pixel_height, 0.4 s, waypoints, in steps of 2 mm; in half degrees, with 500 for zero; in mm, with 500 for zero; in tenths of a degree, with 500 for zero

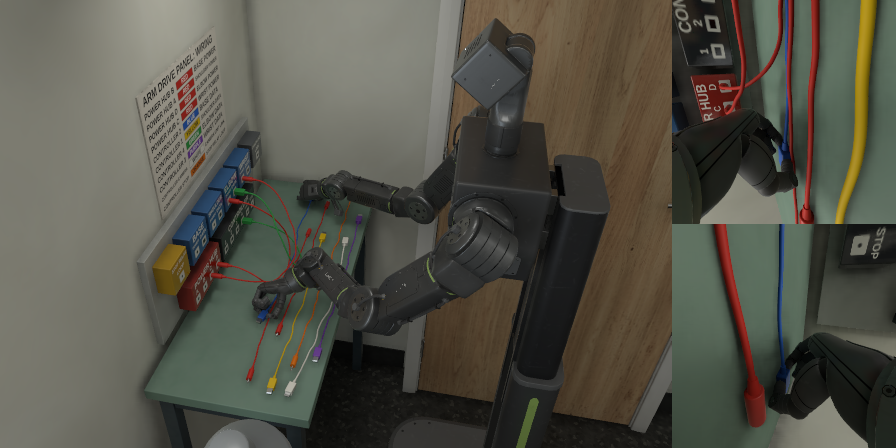R -83 1123 1634, 1 68 73, -100 0 0, 7, tips 14 25 90, 15 52 91, 5 37 62, -8 34 55, -18 33 50. L -190 1122 1105, -39 68 -62, 85 0 -53, 8, tips 12 -23 90, 15 -51 92, 6 -37 62, -8 -34 56, -18 -33 50. Base. Camera 1975, 0 60 80, 100 0 0

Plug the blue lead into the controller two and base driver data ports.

R310194433500500500493t501508497i501493497m500500495r500500496l501500497 L261312433500500500492t504482492i503517490m500500497r500500497l500500498 B500500500
